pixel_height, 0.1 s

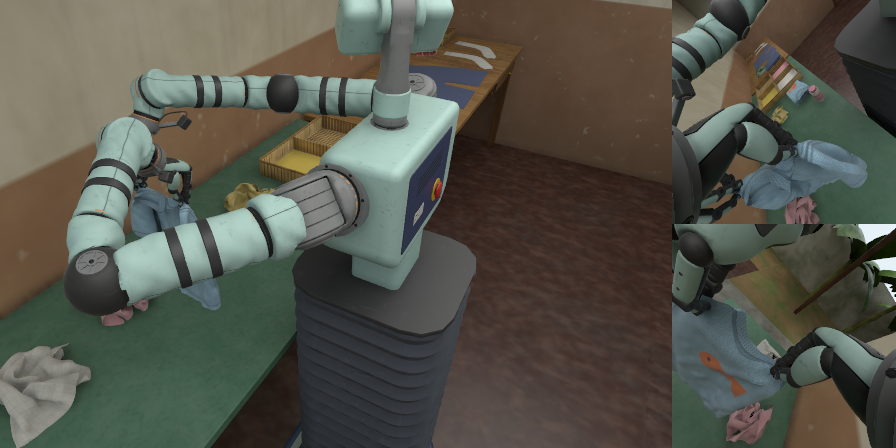R -412 571 893, 1 100 0, -51 1 -86, 0, tips 10 36 103, 17 34 102, 4 46 108. L -306 569 835, 0 100 0, -39 0 -92, 0, tips 13 -32 105, 18 -40 105, 5 -41 104. Base. Camera 1016, 1 60 80, 100 -2 0

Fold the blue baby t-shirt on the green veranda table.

R138185445500500501500t506525486i498488493m500483491 L180201447500500500500t504469484i496520489m499506497 B500500500
